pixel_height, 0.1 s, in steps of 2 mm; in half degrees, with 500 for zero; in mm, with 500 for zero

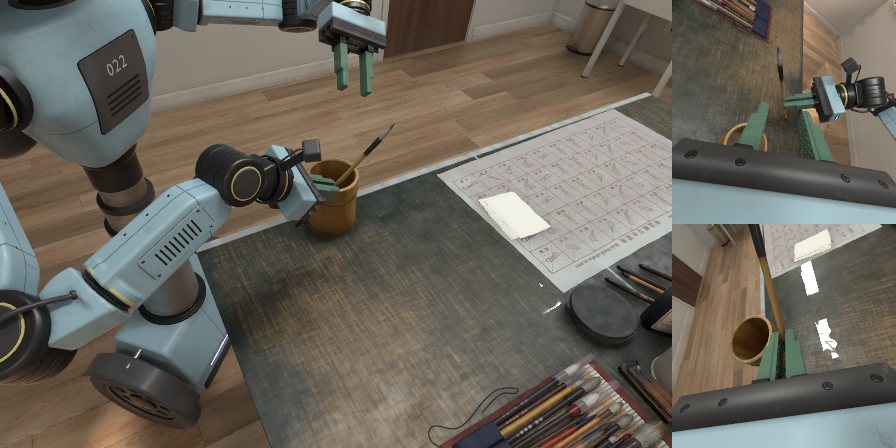R 0 481 537, 63 57 53, 49 24 -84, 6. L 40 355 658, 4 58 -81, -85 -41 -34, 38. Camera 1449, 2 73 69, 100 -3 0

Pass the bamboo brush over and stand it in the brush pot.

R331168496509495485494 L354086548486509495500
